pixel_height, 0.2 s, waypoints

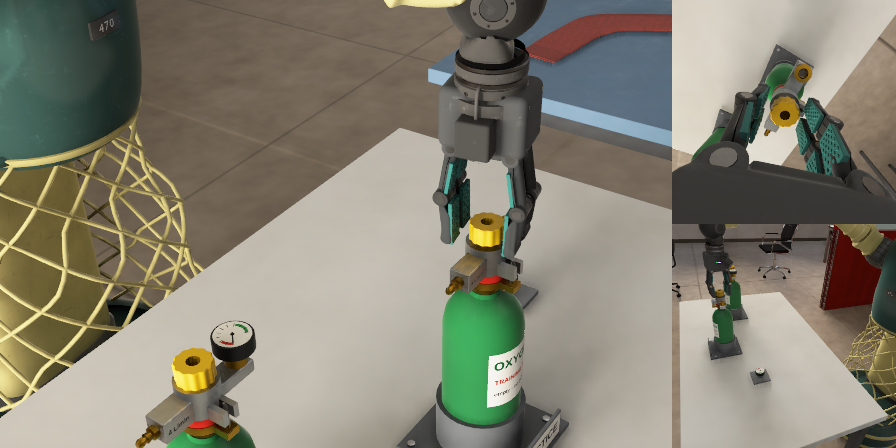R 115 532 786, 0 100 0, 90 0 -44, 48. Camera 820, -3 56 83, 100 5 0

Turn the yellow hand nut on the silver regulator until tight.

R485221287500491500500
